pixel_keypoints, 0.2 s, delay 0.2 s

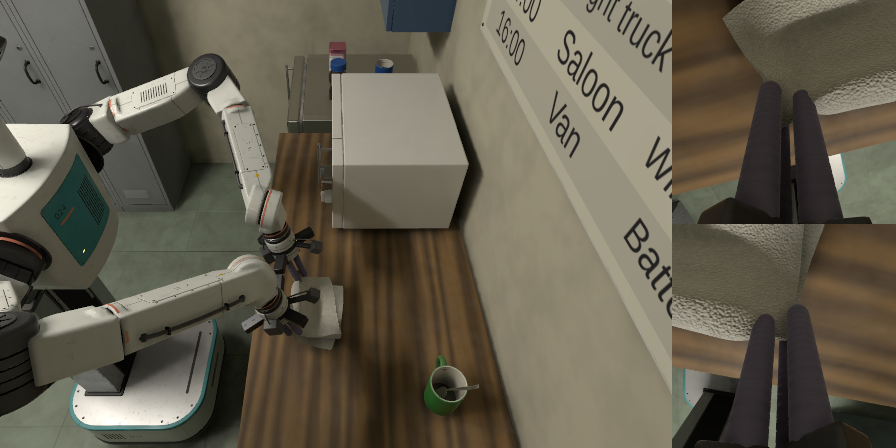R -100 247 986, 26 58 78, 83 27 -48, 13. L -96 135 1084, 26 70 66, -5 69 -72, 12. Camera 1842, 0 -66 -75

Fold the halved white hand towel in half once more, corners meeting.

R414635533431661528438668532 L425544530440593531442582525
